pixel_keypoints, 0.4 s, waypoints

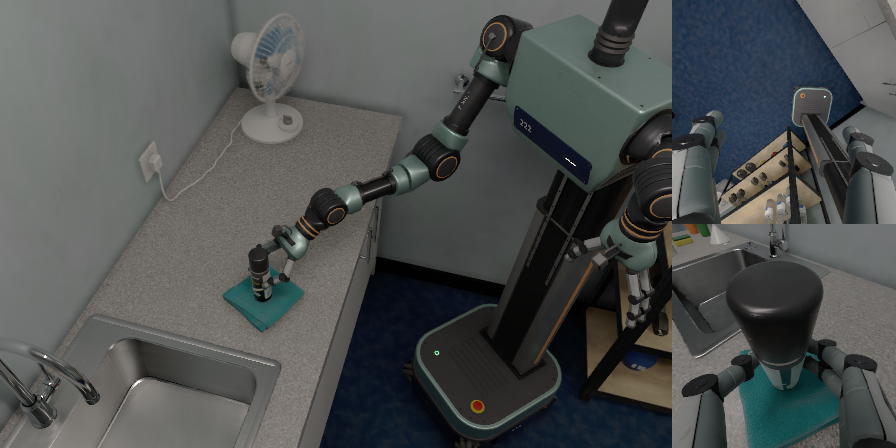R -182 123 1376, -70 70 13, -53 -64 56, 40, tips 0 -31 145, 12 25 147, -12 27 147. L 461 107 977, -1 67 74, -49 -65 58, 126, tips 0 75 145, 12 -74 147, -12 -74 147. Camera 1211, 1 -67 -74

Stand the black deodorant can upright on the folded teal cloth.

R459524502429585505420565499t500517495i500486496m500485496 L791524500733547500797637500
